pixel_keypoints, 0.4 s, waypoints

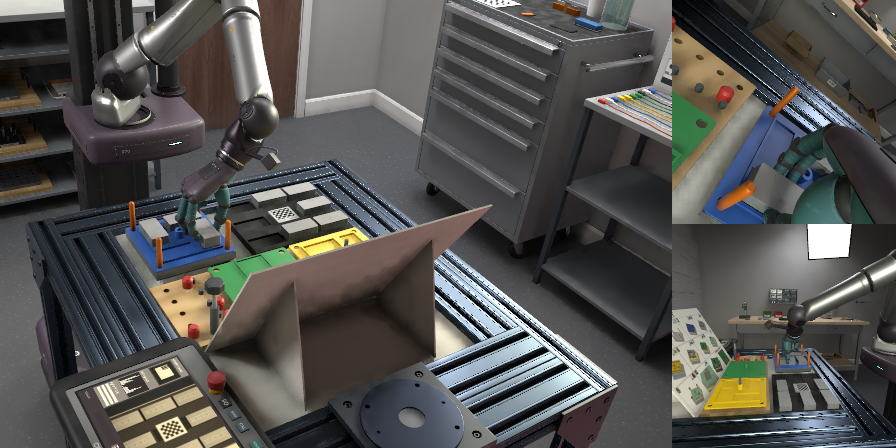R -252 10 1342, -10 85 51, -82 22 -53, 28, tips 15 25 124, 23 68 126, 6 68 125, -10 43 56, -22 42 51. Base. Camera 1643, 9 -84 -53

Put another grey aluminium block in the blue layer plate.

R370428502378507499362513505t502528490i498485496m499486495r500500500l501499500 B500500500
